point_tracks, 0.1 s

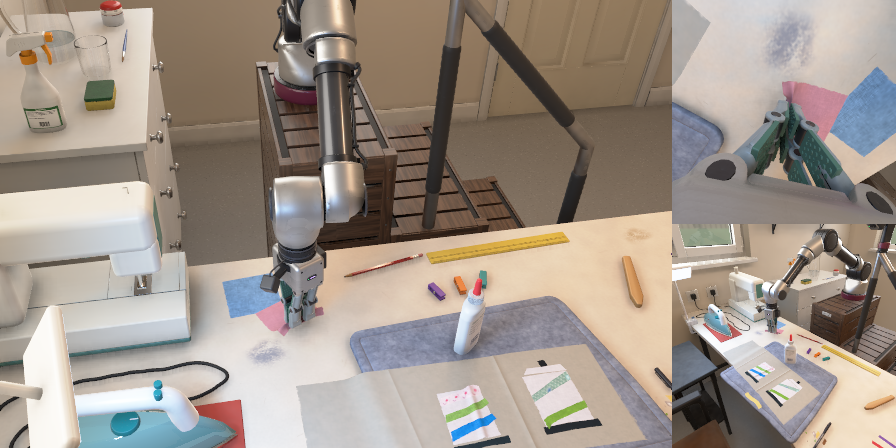R -65 159 1193, -1 78 62, -59 -51 63, 2. Camera 911, 2 -78 -63
0: (297.0, 261.9, 1.118)
1: (302.1, 315.5, 1.186)
2: (295.2, 308.3, 1.200)

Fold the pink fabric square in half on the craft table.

0: (289.8, 250.7, 1.125)
1: (299.1, 308.3, 1.184)
2: (291.3, 301.0, 1.201)
